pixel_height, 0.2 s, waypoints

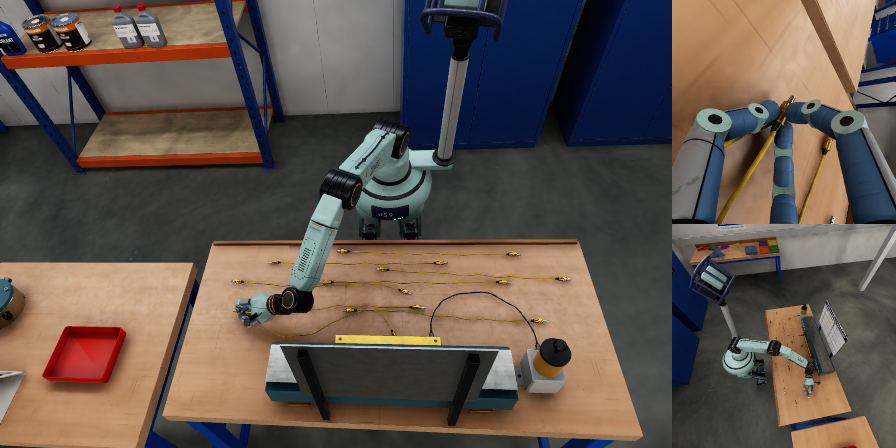R -430 1278 690, -82 54 19, -7 -42 90, 9, tips 0 -13 146, 9 5 144, -13 7 146. Base. Camera 1310, -8 78 62, 100 10 0

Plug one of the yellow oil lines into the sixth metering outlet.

R238305063500500501491t500503499i499500500m503495498 B500500500
